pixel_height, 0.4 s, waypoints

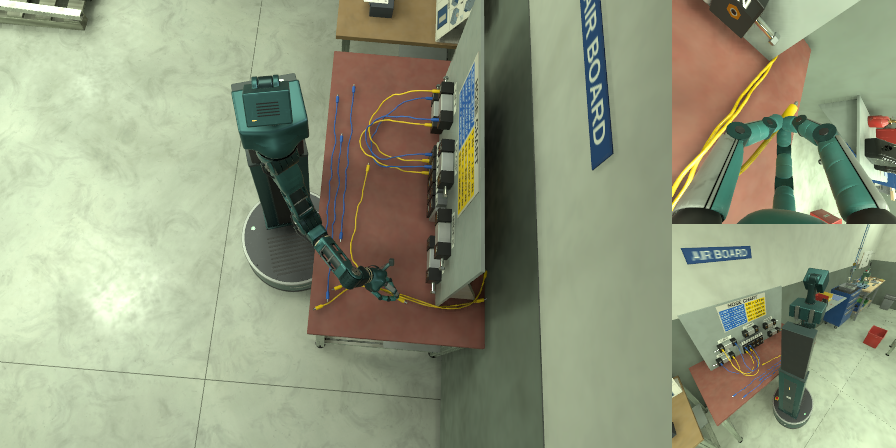R 277 2002 353, 70 58 -41, -19 -41 -89, 0, tips 0 -10 154, 5 3 152, -9 5 154. Base. Camera 2122, 3 95 30, 100 -3 0

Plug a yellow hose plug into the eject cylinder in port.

R403274106500455499499t500509496i493496496m510494494
